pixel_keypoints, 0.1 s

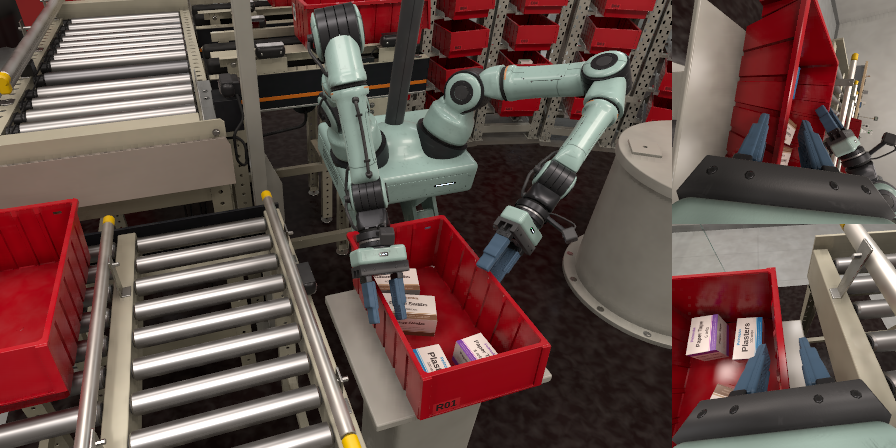R 92 164 875, 14 98 -17, -94 8 -33, 42. L 304 90 952, -60 79 -10, -58 -52 -63, 42. Camera 787, 0 -80 -60

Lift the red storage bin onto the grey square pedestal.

R539521504564615504533621504 L692484502651546503663567503
